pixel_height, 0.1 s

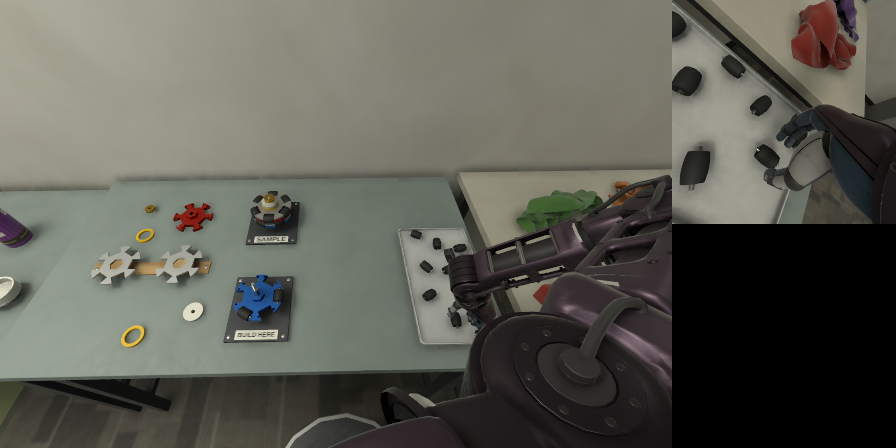R 288 641 262, -23 97 1, 97 23 -5, 36, tips 13 15 104, 20 64 105, 5 64 105, -8 33 56, -18 32 50. Base. Head -31 50. Camera 690, 0 77 64, 100 0 0

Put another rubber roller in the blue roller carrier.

R460313049500500500501t500500500i500501500m500500500r500500500l500500500 B500500500
